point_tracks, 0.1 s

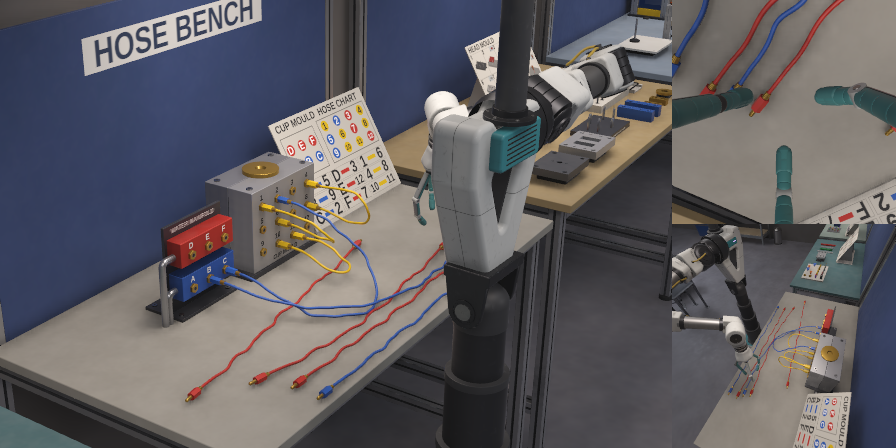R 241 -21 2637, 0 79 61, -93 -23 29, 61, tips 0 -37 200, 32 18 199, -32 18 200. Base. Camera 1159, 0 -92 -40
0: (437.7, 173.5, 2.564)
1: (450.6, 218.0, 2.626)
2: (418.8, 210.3, 2.649)
3: (0.000, -0.037, 0.200)
4: (0.032, 0.018, 0.199)
5: (-0.032, 0.018, 0.200)
base: (0.000, 0.000, 0.000)

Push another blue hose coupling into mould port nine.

0: (454.3, 185.4, 2.604)
1: (467.1, 229.2, 2.664)
2: (437.1, 219.2, 2.696)
3: (0.000, -0.037, 0.199)
4: (0.032, 0.019, 0.200)
5: (-0.032, 0.018, 0.199)
